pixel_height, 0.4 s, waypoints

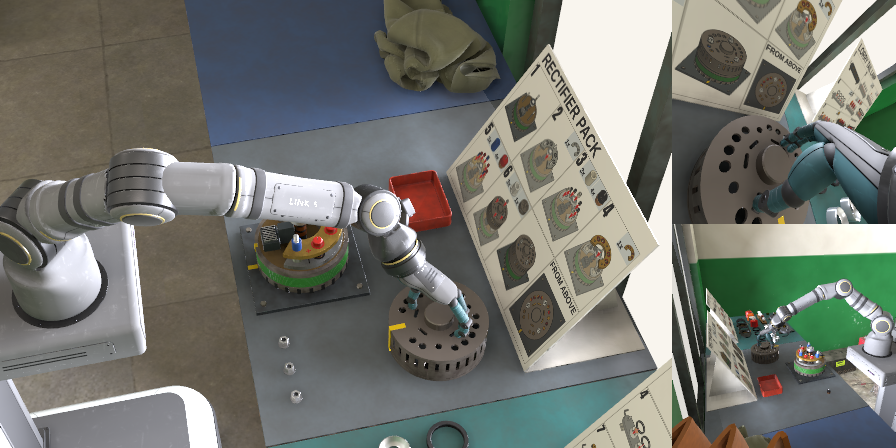R 125 1212 846, 0 100 0, 84 0 -55, 69, tips 13 -1 104, 20 80 106, 5 81 105. Base. Camera 1279, -2 76 65, 100 2 0

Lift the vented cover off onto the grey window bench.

R436311076499499500499t500500500i500501499m501498500 B500500500
